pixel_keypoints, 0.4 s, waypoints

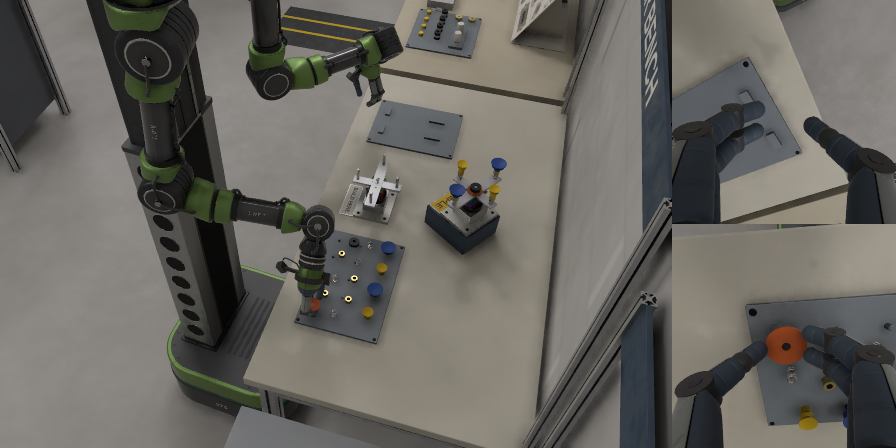R -59 192 1574, -1 63 77, 27 -75 61, 32, tips 0 -24 145, 12 25 146, -12 25 146. L 91 -390 1975, -1 64 77, -66 -58 48, 36, tips 0 27 145, 12 -26 147, -12 -26 146. Base. Camera 1374, 1 -65 -76

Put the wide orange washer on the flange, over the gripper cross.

R489507501488564503490542500t500500500i500497500m500497501 L530260500523303499534314501t500500500i500500500m500500500 B500500501
